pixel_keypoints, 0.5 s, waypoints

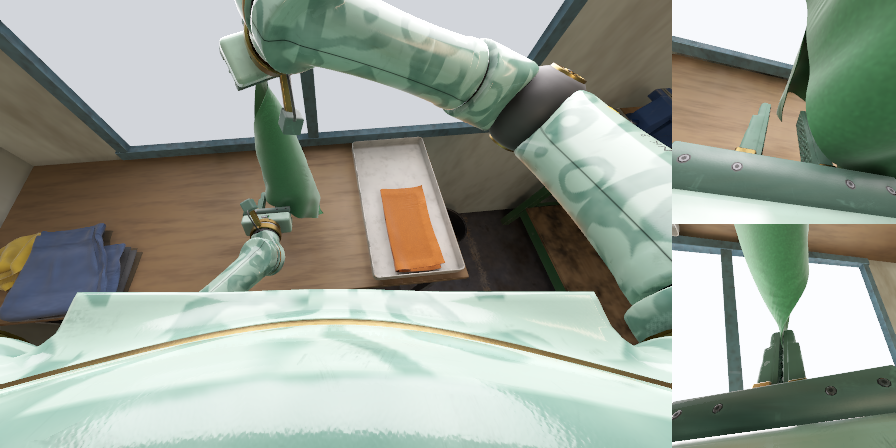R -117 -241 396, -38 -28 88, -86 46 -22, 2. L -175 -73 676, -10 -69 72, 99 -9 5, 31. Base. Head 0 64. Camera 1556, 0 -44 -90

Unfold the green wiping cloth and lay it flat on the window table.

R438235500433269501419278498 L432490534445446530427449530 B500500500
